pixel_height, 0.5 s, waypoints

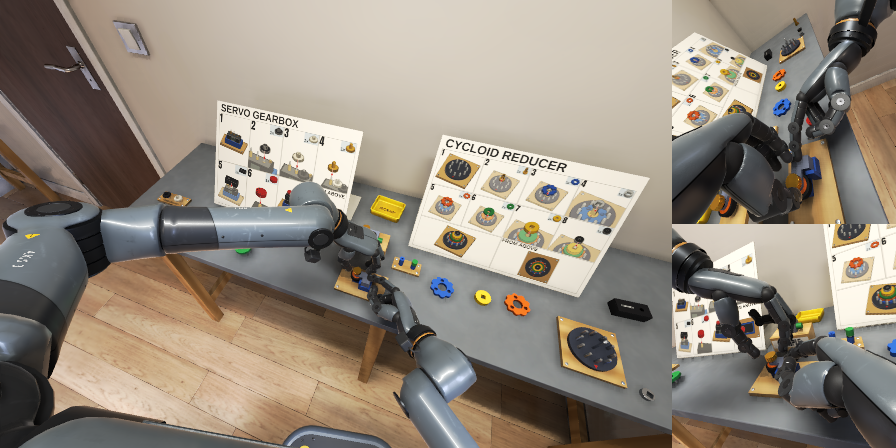R 68 632 288, -77 57 31, 35 -3 94, 0, tips 35 77 94, 30 110 120, 6 40 65, -13 38 59. L 54 597 366, -1 100 -1, -100 -1 -3, 30, tips 17 -23 123, 26 -70 125, 6 -70 124, -13 -40 66. Base. Camera 671, 0 77 64, 100 0 0

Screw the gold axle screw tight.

R365305031496500500500t500500500i500494501m500500500r500500500 L356265070501387500501t500499500i500501500m500500500r500500500 B500500500
